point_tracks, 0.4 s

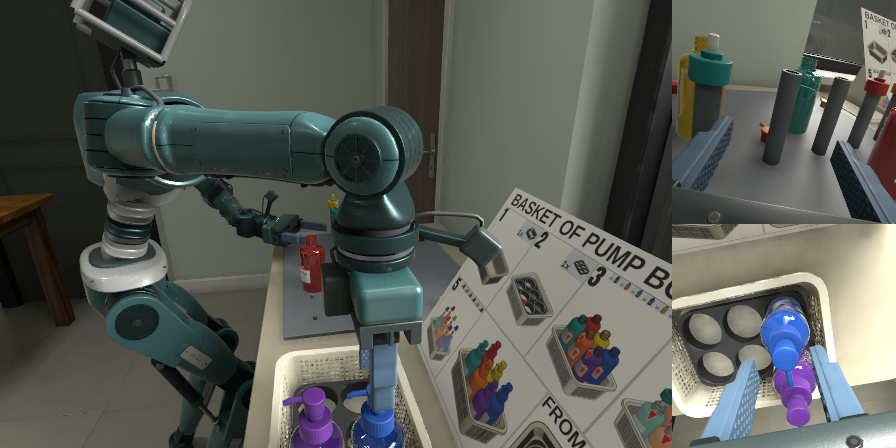R 37 141 356, 4 94 34, 12 33 -94, 42. L -56 23 966, 91 11 -40, -42 33 -85, 80. Base. Camera 1241, -4 -94 -34
0: (374.0, 256.9, 0.316)
1: (368.0, 352.2, 0.385)
2: (382.4, 399.1, 0.327)
10: (273.1, 226.7, 1.014)
11: (303.5, 239.2, 0.923)
12: (321.9, 225.6, 1.008)
base: (0.000, 0.000, 0.000)

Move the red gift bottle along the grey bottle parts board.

0: (361.3, 203.5, 0.338)
1: (350.7, 304.0, 0.406)
2: (378.3, 336.7, 0.352)
10: (273.1, 226.8, 1.014)
11: (303.5, 239.2, 0.924)
12: (321.8, 225.5, 1.009)
